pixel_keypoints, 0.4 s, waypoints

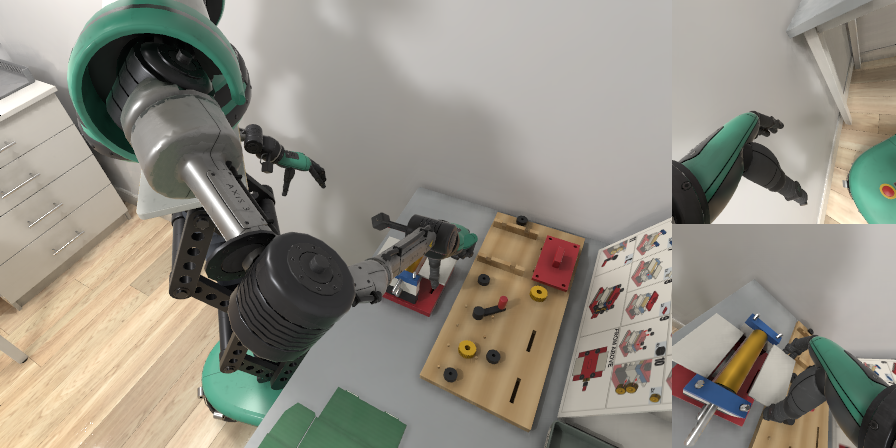R 220 82 866, 16 71 69, 51 -65 56, 85, tips 15 -3 124, 24 97 125, 7 98 125, -10 42 56, -22 41 51. L -96 -107 1272, 9 68 72, -97 24 -10, 96, tips 15 12 123, 21 -106 124, 4 -106 125, -13 -107 122, -28 -104 102. Base. Camera 1579, -9 -69 -72

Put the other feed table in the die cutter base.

R606501510596586515613540505t500515501i499493501m500493500r500500500l501500500 L461397500
